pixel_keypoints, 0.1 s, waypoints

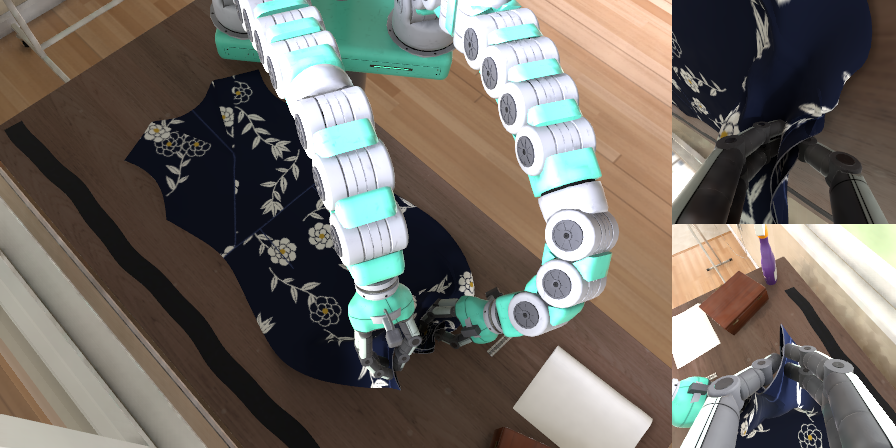R 82 210 845, 17 84 52, -96 26 -12, 0, tips 0 -10 146, 12 6 147, -12 5 146. L 184 198 1090, -62 24 75, 53 83 16, 0, tips 0 11 146, 12 -5 147, -12 -5 148. Camera 1878, 2 -42 -91

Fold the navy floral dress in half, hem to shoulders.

R543615499559702500547708500t500527484i500479489m500482490 L642640502595657502589644502t500487494i500510495m500511495
